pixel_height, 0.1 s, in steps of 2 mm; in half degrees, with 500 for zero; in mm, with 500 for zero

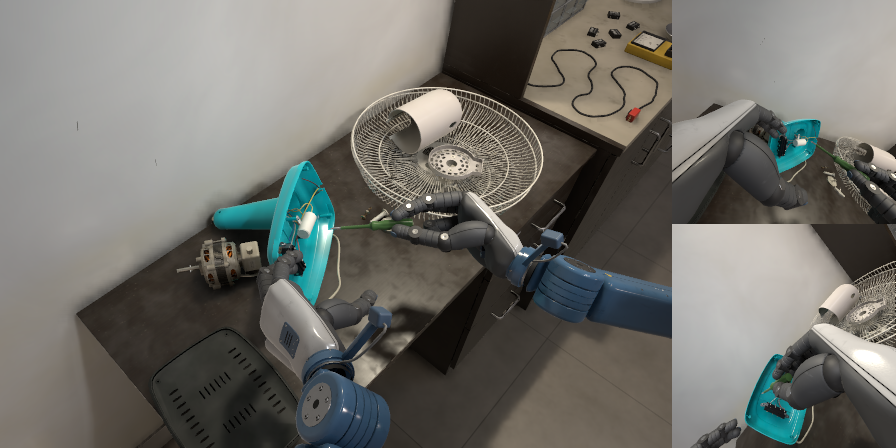R 124 671 591, -99 13 5, 5 1 100, 5, tips 21 53 176, 33 75 177, 8 83 178, -14 61 79, -31 60 72. L 2 690 484, 36 51 78, 89 5 -45, 114, tips 22 0 177, 33 -134 178, 9 -137 178, -14 -57 94, -30 -56 85. Camera 1636, 1 75 66, 100 -2 0

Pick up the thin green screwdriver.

R391227479500505493495t499508498i500500500m500490495r500500500l501500500 L324287465506485492482t500489500i500510500m500511500r500500499l500500501
